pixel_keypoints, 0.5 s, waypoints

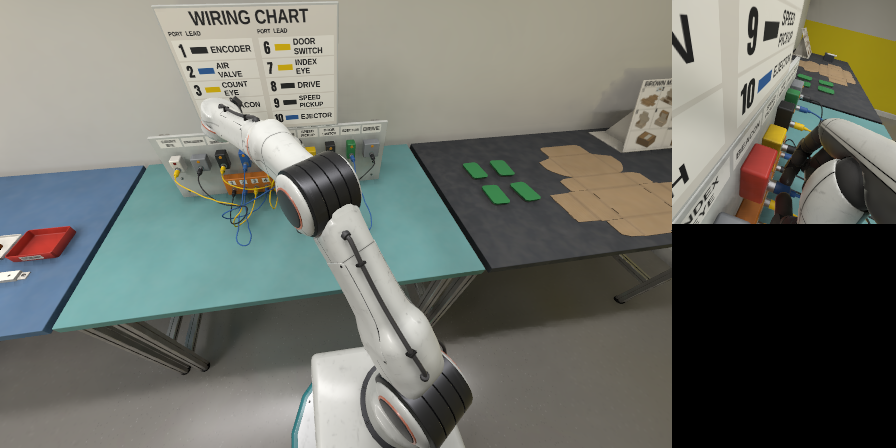R -160 -198 859, -4 33 94, 99 -8 7, 0, tips 23 50 154, 27 80 157, 9 64 89, -15 60 79, -31 59 73. Base. Head -8 49. Camera 1503, 0 -66 -75

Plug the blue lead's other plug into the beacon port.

R448382500449414499457414500t500492500i498510499m500499503r500499502l500499502 B500500500 E501500
